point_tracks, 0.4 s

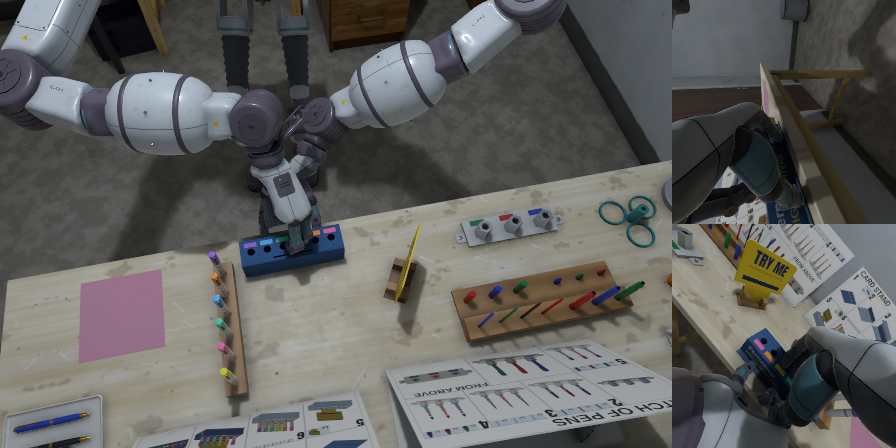R -102 -3 1013, -17 43 89, 47 83 -31, 70, tips 21 13 153, 30 103 154, 6 103 154. L -99 18 1067, 17 97 16, 98 -18 10, 62, tips 22 -2 154, 21 -114 155, 8 -55 93. Base. Camera 987, 1 -44 -90
0: (291.2, 194.0, 0.907)
1: (277.1, 203.9, 1.027)
2: (295.8, 239.5, 0.999)
3: (0.021, 0.013, 0.153)
4: (0.030, 0.103, 0.154)
5: (0.006, 0.103, 0.154)
10: (280.2, 177.7, 1.048)
11: (308.6, 227.9, 1.071)
12: (271.9, 234.8, 1.063)
13: (0.022, -0.002, 0.154)
14: (0.021, -0.114, 0.155)
15: (0.008, -0.055, 0.093)
base: (0.000, 0.000, 0.000)

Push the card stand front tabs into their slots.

0: (290.2, 189.8, 0.886)
1: (275.4, 198.9, 1.007)
2: (295.1, 236.5, 0.979)
3: (0.020, 0.011, 0.153)
5: (0.006, 0.104, 0.155)
10: (280.1, 167.4, 1.048)
11: (304.5, 218.6, 1.071)
12: (275.6, 223.9, 1.064)
13: (0.022, -0.015, 0.154)
14: (0.022, -0.100, 0.155)
15: (0.009, -0.053, 0.089)
